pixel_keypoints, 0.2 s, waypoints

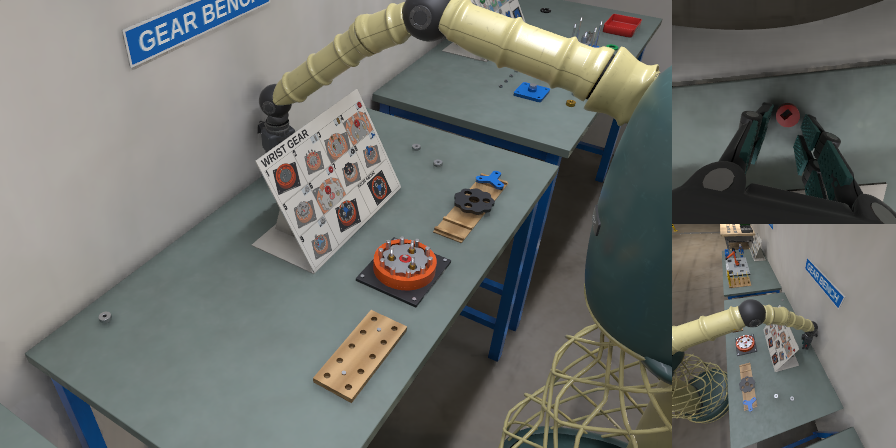R -155 -140 1787, 1 78 62, 83 -35 43, 40. Base. Camera 1019, -1 -78 -62

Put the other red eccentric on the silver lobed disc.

R442370500437429501453420499 B500500500
